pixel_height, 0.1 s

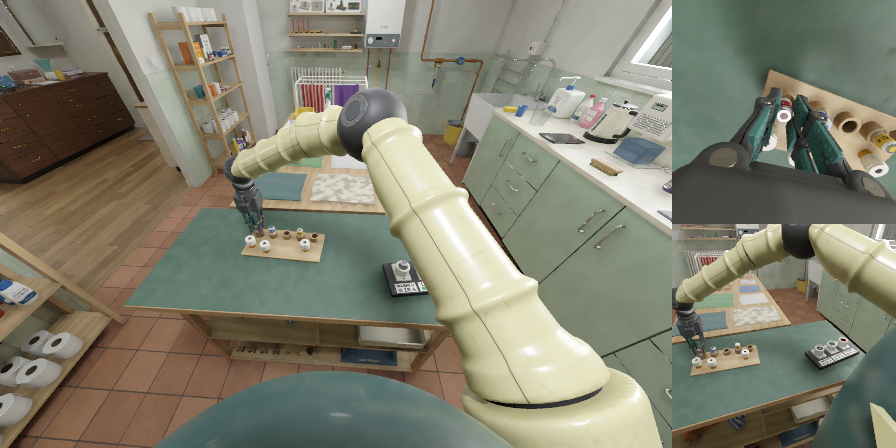R -301 580 625, 0 100 0, 100 0 -6, 18. Camera 644, 0 68 73, 100 0 0

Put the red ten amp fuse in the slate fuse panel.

R254218091500500500492
